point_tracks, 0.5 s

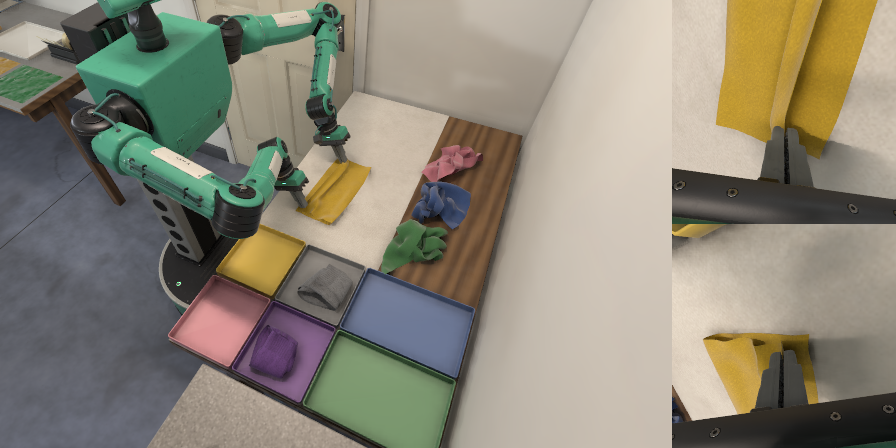R -109 -68 1301, 39 71 59, -80 -7 60, 2. L 25 -235 1425, 38 72 58, -79 -7 60, 2. Base. Camera 1013, 0 -61 -79
0: (284.9, 173.8, 1.230)
1: (304.2, 202.6, 1.294)
2: (299.3, 202.3, 1.307)
10: (328.8, 129.3, 1.355)
11: (339.4, 157.9, 1.432)
12: (344.3, 157.7, 1.419)
base: (0.000, 0.000, 0.000)

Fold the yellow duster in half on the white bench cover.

0: (285.5, 174.5, 1.230)
1: (306.3, 203.3, 1.289)
2: (298.4, 203.0, 1.310)
10: (329.6, 130.0, 1.355)
11: (337.9, 158.7, 1.438)
12: (347.3, 158.3, 1.413)
